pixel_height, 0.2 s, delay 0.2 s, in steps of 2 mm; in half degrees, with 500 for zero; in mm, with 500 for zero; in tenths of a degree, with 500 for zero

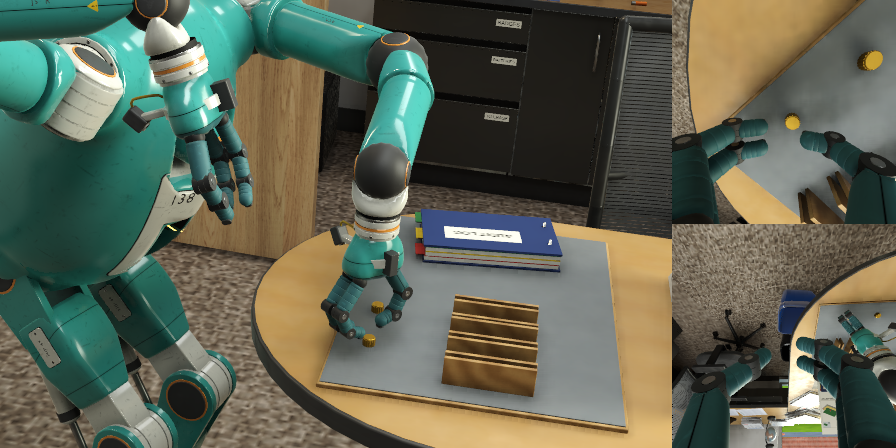R -87 488 1144, 36 93 -8, 18 1 98, 27, tips 0 -23 146, 12 21 147, -12 21 147. L 91 749 1339, -1 100 0, 80 1 60, 30, tips 0 24 130, 12 -23 130, -12 -23 130. Base. Camera 1521, 3 40 91, 100 -6 0

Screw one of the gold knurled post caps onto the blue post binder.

Rt500500500i500500500m500500500 L366331382500500500499t500500500i500499500m500500500 B500500500
